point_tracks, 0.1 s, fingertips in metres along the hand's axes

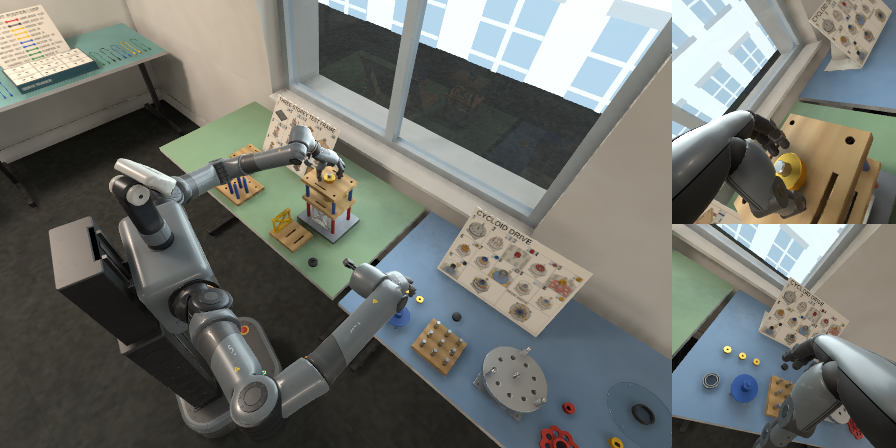R 150 205 1002, -3 63 78, 85 -39 35, 96, tips 17 -13 122, 29 106 123, 6 107 125, -18 107 121. L -25 -188 1356, -2 63 78, -95 23 -21, 60, tips 16 -8 124, 27 -84 125, 6 -85 125, -13 -41 61. Base. Camera 1207, 3 -63 -78
0: (393.1, 272.0, 0.909)
1: (370.2, 302.8, 0.982)
2: (402.1, 284.4, 1.023)
3 thumb: (0.017, -0.013, 0.122)
4 index: (0.029, 0.106, 0.123)
5 middle: (0.006, 0.107, 0.125)
6 ring: (-0.018, 0.107, 0.121)
10: (329.0, 151.2, 1.263)
11: (319.0, 177.4, 1.348)
12: (338.4, 173.3, 1.365)
13 thumb: (0.016, -0.008, 0.124)
14 index: (0.027, -0.084, 0.125)
15 middle: (0.006, -0.085, 0.125)
16 ring: (-0.013, -0.041, 0.061)
base: (0.000, 0.000, 0.000)

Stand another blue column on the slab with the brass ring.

10: (329.1, 147.1, 1.248)
11: (318.2, 174.0, 1.332)
12: (339.4, 169.6, 1.351)
13 thumb: (0.016, -0.005, 0.123)
14 index: (0.027, -0.088, 0.125)
15 middle: (0.006, -0.088, 0.125)
16 ring: (-0.013, -0.040, 0.066)
